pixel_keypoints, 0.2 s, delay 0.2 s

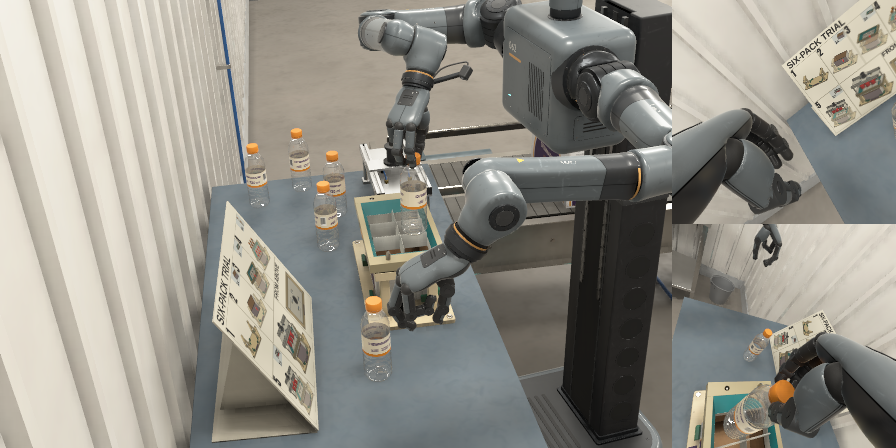R 156 -135 1707, 7 88 47, -52 43 -74, 21, tips 17 29 123, 25 67 125, 6 66 124, -14 43 57. L 134 141 1297, 8 86 50, 100 -10 2, 26, tips 17 -26 124, 25 -68 125, 6 -68 124, -13 -40 66. Base. Camera 1877, -8 -86 -50

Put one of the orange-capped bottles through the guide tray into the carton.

R576348516581426512575434518t504527490i499485495m500487495r500500500 L584537500602633500569638500t500500500r500500500
